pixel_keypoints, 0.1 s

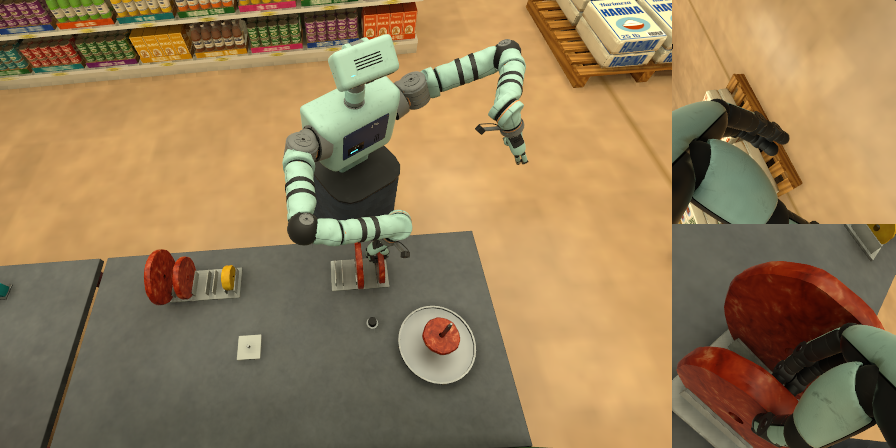R 152 116 1227, 32 47 82, -94 21 25, 16, tips 13 26 104, 20 54 105, 6 54 105. L 574 -239 1164, 34 -5 94, -49 -86 13, 75, tips 13 4 104, 20 -83 106, 5 -83 105. Base. Camera 2051, -6 -51 -86

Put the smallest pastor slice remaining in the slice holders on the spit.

R535523487546544489540546486t502518493i499492497m499490496 L679380500t500501500m500500500 B500500500
